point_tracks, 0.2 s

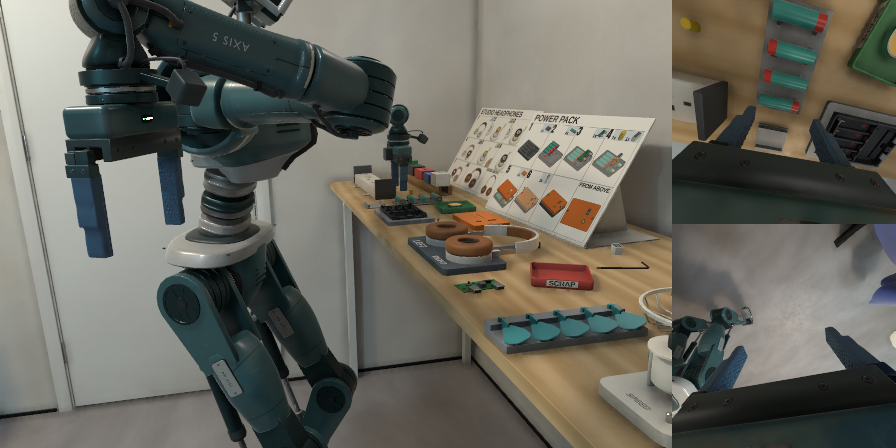R -196 3 532, 4 97 24, -27 25 -93, 110. L 193 -120 1614, 4 97 24, 18 23 -96, 76. Base. Camera 1200, -4 -97 -24
0: (122.6, 103.9, 0.502)
1: (175.5, 211.5, 0.592)
2: (94.5, 244.7, 0.471)
10: (397.8, 143.9, 1.585)
11: (403.0, 186.1, 1.568)
12: (393.9, 181.1, 1.660)
base: (0.000, 0.000, 0.000)

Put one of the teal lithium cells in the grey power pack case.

0: (122.7, 104.1, 0.502)
1: (175.5, 211.8, 0.592)
2: (94.6, 244.9, 0.471)
10: (398.8, 145.8, 1.600)
11: (404.0, 187.6, 1.584)
12: (394.9, 182.4, 1.675)
